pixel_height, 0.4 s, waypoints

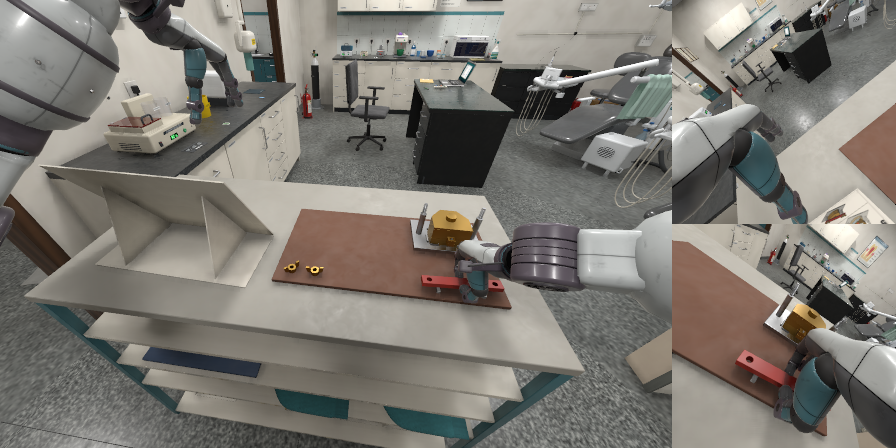R 291 485 370, 0 100 0, 14 0 99, 6, tips 24 41 132, 26 78 134, 8 55 79. L -268 158 616, 0 100 0, -29 0 -96, 119, tips 21 14 152, 30 -130 154, 6 -130 154. Camera 505, 0 63 78, 100 0 0

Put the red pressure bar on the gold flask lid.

R461226113500500500494t503518491i504482490m500500500 L216106348
